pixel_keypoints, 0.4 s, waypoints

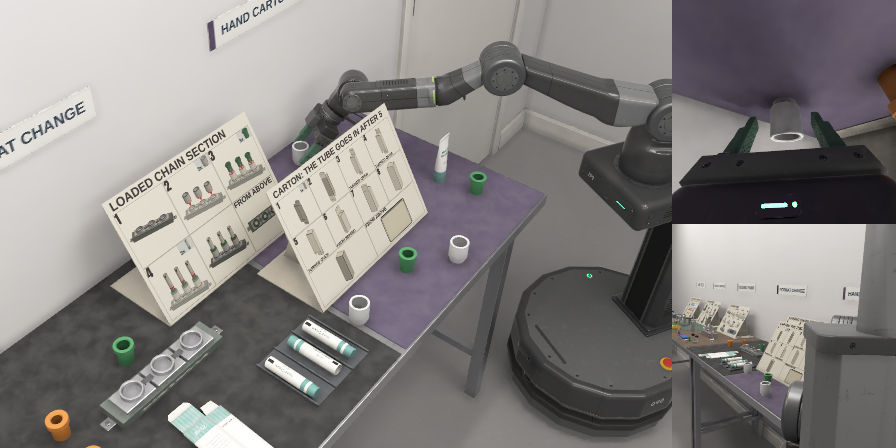R -90 -195 2105, -60 67 44, 20 66 -72, 76. Base. Camera 1307, 2 -74 -67

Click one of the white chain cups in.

R492339500462373500468404500 B500500500
